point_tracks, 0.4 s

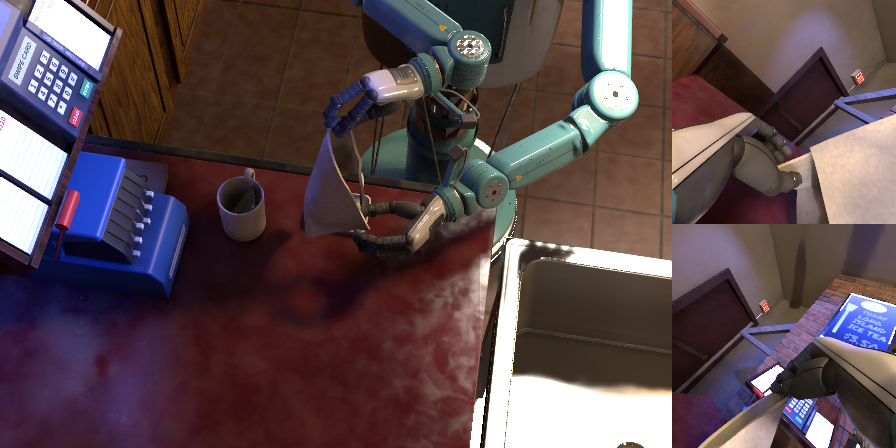R 6 -142 1559, -74 59 32, -52 -20 -83, 0, tips 12 49 123, 21 44 123, 4 59 125. L 42 2 1712, -100 -7 6, 9 -86 50, 25, tips 15 -27 125, 21 -67 125, 4 -67 125. Camera 1612, 0 -51 -86
0: (400.3, 75.8, 1.521)
1: (342.4, 129.1, 1.568)
2: (335.5, 125.4, 1.551)
3: (0.012, 0.049, 0.123)
4: (0.021, 0.044, 0.123)
5: (0.004, 0.059, 0.125)
10: (434.8, 229.1, 1.704)
11: (362.1, 212.2, 1.723)
12: (359.9, 236.1, 1.700)
13: (0.015, -0.027, 0.125)
14: (0.021, -0.067, 0.125)
15: (0.004, -0.067, 0.125)

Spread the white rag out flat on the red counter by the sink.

0: (400.0, 75.8, 1.521)
1: (342.2, 129.2, 1.568)
2: (335.1, 125.4, 1.551)
3: (0.020, 0.081, 0.105)
4: (0.018, 0.025, 0.112)
5: (0.004, 0.045, 0.120)
10: (434.8, 229.1, 1.704)
11: (361.7, 216.8, 1.719)
12: (360.3, 231.7, 1.705)
13: (0.015, -0.037, 0.125)
14: (0.021, -0.058, 0.125)
15: (0.004, -0.059, 0.125)
